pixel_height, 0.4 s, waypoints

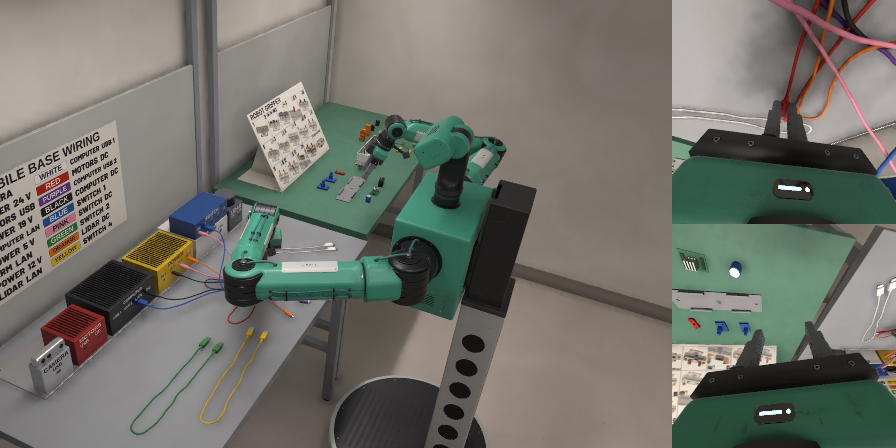R 202 1005 1979, -41 91 3, -7 0 -100, 60. L -138 1145 1581, -5 96 29, -99 0 -16, 10. Base. Camera 1178, 5 53 85, 100 -9 0

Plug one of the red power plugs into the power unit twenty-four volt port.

R364171174500500500500 L243242118500463500490 B500500500
